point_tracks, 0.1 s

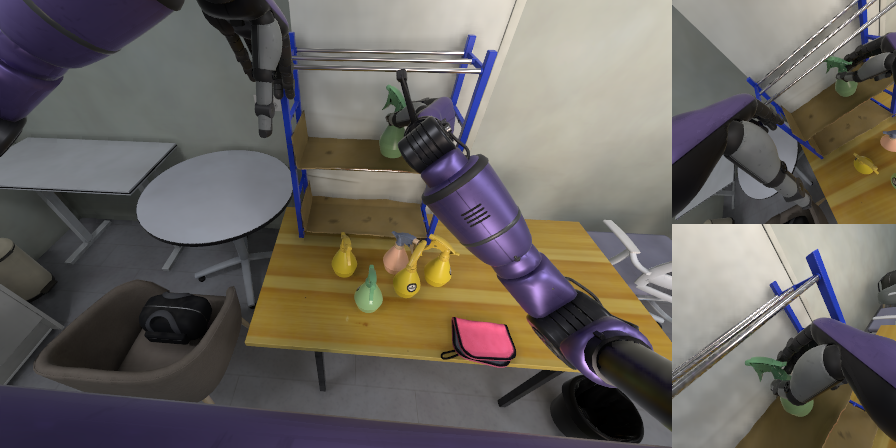R 193 -324 840, -38 -32 86, 90 -34 27, 24, tips 27 54 217, 42 102 220, 11 106 218, -18 75 98, -39 73 89. L -133 -264 626, 0 71 70, -8 70 -71, 168, tips 26 18 216, 37 -182 218, 7 -183 219, -22 -184 213, -49 -181 180. Camera 1596, 0 -71 -70
0: (426.2, 114.3, 0.737)
1: (393.3, 116.5, 0.834)
2: (405.6, 113.1, 0.846)
3: (0.027, 0.054, 0.217)
4: (0.042, 0.102, 0.220)
5: (0.011, 0.106, 0.218)
6: (-0.018, 0.075, 0.098)
7: (-0.039, 0.073, 0.089)
10: (266.2, 42.3, 0.542)
11: (264.6, 123.7, 0.559)
12: (284.1, 89.7, 0.693)
13: (0.026, 0.018, 0.216)
14: (0.037, -0.182, 0.218)
15: (0.007, -0.183, 0.219)
16: (-0.022, -0.184, 0.213)
17: (-0.049, -0.181, 0.180)

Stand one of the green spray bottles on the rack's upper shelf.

0: (426.0, 115.6, 0.739)
1: (395.4, 117.1, 0.839)
2: (403.5, 114.8, 0.847)
3: (0.030, 0.075, 0.211)
4: (0.039, 0.088, 0.215)
5: (0.010, 0.099, 0.215)
6: (-0.018, 0.076, 0.098)
7: (-0.038, 0.073, 0.089)
10: (266.1, 42.2, 0.542)
11: (264.5, 123.7, 0.559)
12: (284.1, 89.6, 0.693)
